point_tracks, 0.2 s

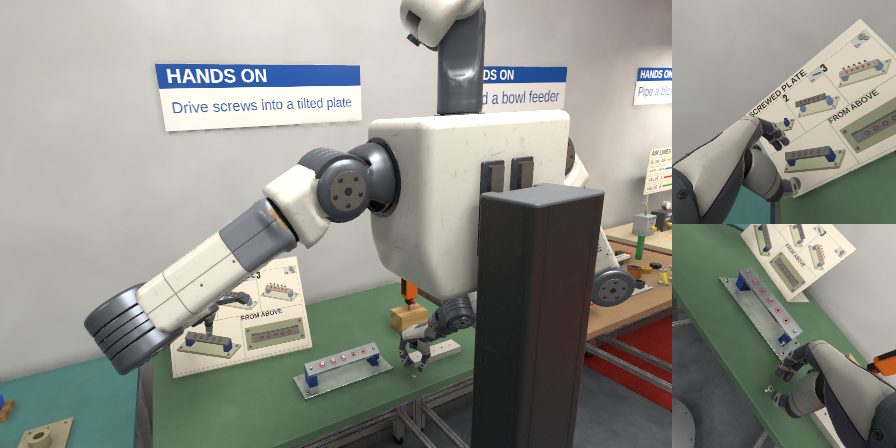R 212 379 1043, 2 96 28, -74 -18 65, 21, tips 15 29 124, 24 65 125, 6 64 125, -10 40 65, -22 39 60. L -347 266 1048, -11 78 61, 34 61 -71, 50, tips 15 -14 124, 23 -79 126, 6 -79 125, -10 -40 66, -21 -39 59. Base. Camera 701, -5 -97 -26
0: (415.0, 323.9, 1.009)
1: (419.8, 366.2, 1.030)
2: (406.8, 360.0, 1.056)
3: (0.015, 0.029, 0.124)
4: (0.024, 0.065, 0.125)
5: (0.006, 0.064, 0.125)
6: (-0.010, 0.040, 0.065)
7: (-0.022, 0.039, 0.060)
10: (202.6, 291.2, 0.974)
11: (208.6, 331.4, 1.023)
12: (205.9, 311.0, 1.073)
13: (0.015, -0.014, 0.124)
14: (0.023, -0.079, 0.126)
15: (0.006, -0.079, 0.125)
16: (-0.010, -0.040, 0.066)
17: (-0.021, -0.039, 0.059)
base: (0.000, 0.000, 0.000)

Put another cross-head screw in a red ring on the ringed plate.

0: (415.0, 326.0, 1.010)
1: (419.8, 368.2, 1.031)
2: (406.8, 361.9, 1.058)
3: (0.015, 0.028, 0.124)
5: (0.006, 0.065, 0.125)
6: (-0.010, 0.040, 0.066)
10: (202.6, 291.3, 0.974)
11: (208.6, 331.4, 1.023)
12: (205.8, 311.0, 1.073)
16: (-0.010, -0.040, 0.065)
